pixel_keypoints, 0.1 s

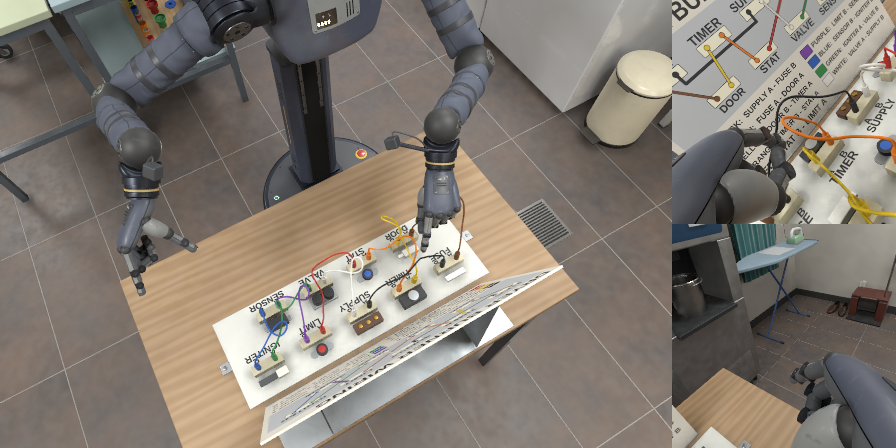R -313 81 938, 50 74 45, -70 65 -30, 72, tips 15 -12 123, 15 106 124, 6 43 74, -10 41 66, -22 40 60. L 196 -1 1122, -4 56 83, -7 -83 56, 0, tips 33 -78 95, 28 -110 121, 5 -41 64, -10 -38 59, -22 -37 55. Camera 1131, -4 -46 -89

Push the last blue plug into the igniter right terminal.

R286492500349541499312588501t500500500i500499501m500500499r500500500l500500500 L599449502t500500500m500500500r500500500l500500500
